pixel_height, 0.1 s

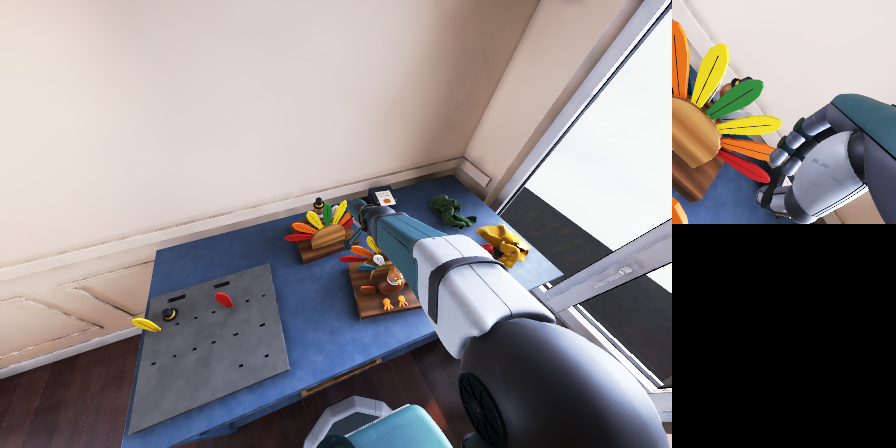R 72 550 468, 15 95 27, -38 -20 90, 23, tips 15 28 124, 21 66 126, 4 66 126. Base. Head 70 50. Camera 855, 0 77 64, 100 0 0

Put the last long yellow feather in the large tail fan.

R357221305500500500501t500500500i500500500m500500499 B472500500
